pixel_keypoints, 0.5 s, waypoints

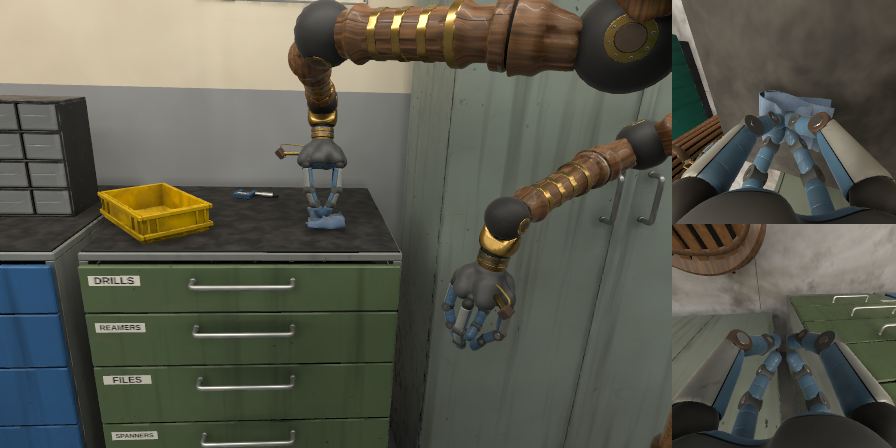R 278 241 1001, -15 90 42, -73 -39 56, 20, tips 0 -20 179, 20 0 179, 0 20 179, -19 0 179. L -35 -39 1222, 0 100 1, -76 -1 65, 2, tips 0 12 180, 9 1 180, -1 -9 179, -13 -2 180. Camera 1344, 3 -95 -31

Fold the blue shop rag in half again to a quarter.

R644597500638675498618659502i500500500m500500500r500500500 L484403510481470508486470512t500487493i483499489m500516490r520502489
